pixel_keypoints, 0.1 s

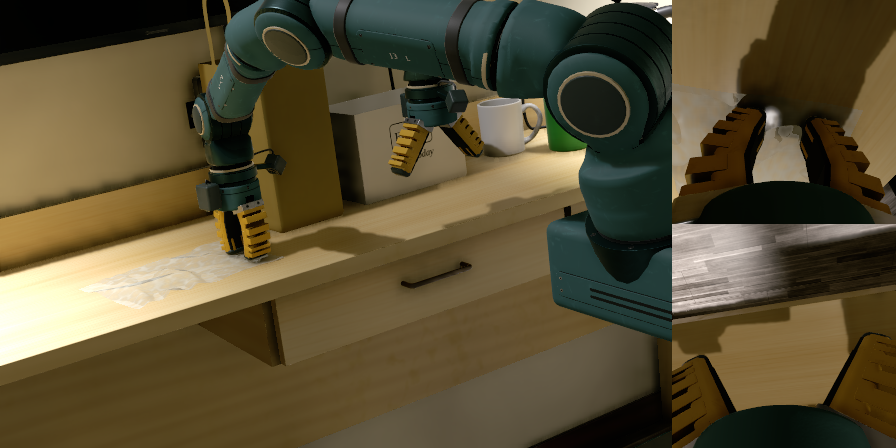R 148 -85 1623, 14 96 26, -85 25 -46, 87. L -132 33 1627, 14 96 26, 61 12 -78, 32. Camera 444, -14 -96 -26

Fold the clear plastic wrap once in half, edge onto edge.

R591290500 L396419501419542502400535500
